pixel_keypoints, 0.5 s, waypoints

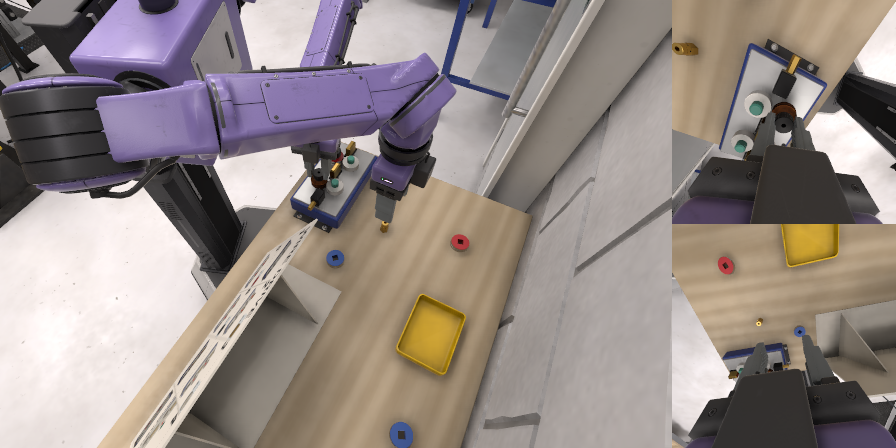R 93 -39 589, 2 52 85, -48 75 -45, 51. L -40 -121 813, 2 52 86, -97 -19 14, 26. Base. Camera 1549, -2 -52 -85

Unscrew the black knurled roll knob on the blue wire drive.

R565388498 L477362498471410507491429490 B500500500
